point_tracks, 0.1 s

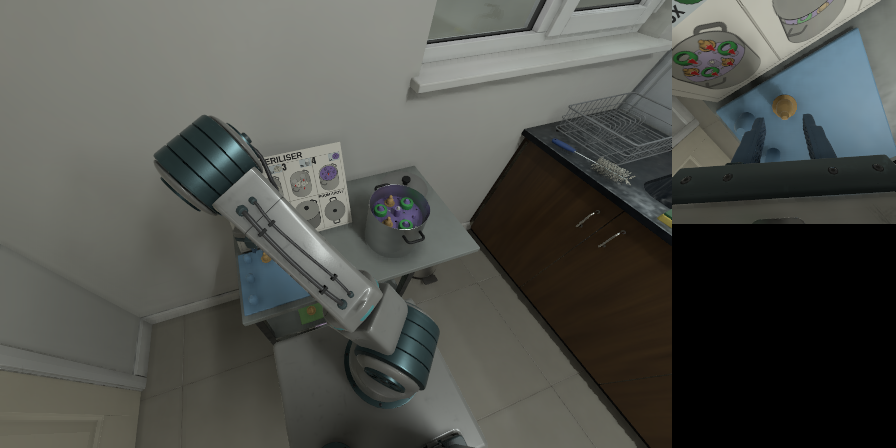R -241 84 836, 0 61 79, 99 9 -7, 42. Base. Head -18 52. Camera 781, 0 -61 -79
0: (252.0, 226.7, 0.741)
1: (252.0, 247.8, 0.838)
2: (270.6, 249.6, 0.834)
base: (0.000, 0.000, 0.000)
head: (-0.316, 0.915)

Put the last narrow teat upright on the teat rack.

0: (254.3, 230.6, 0.760)
1: (254.1, 250.8, 0.856)
2: (272.2, 252.6, 0.852)
head: (-0.317, 0.915)
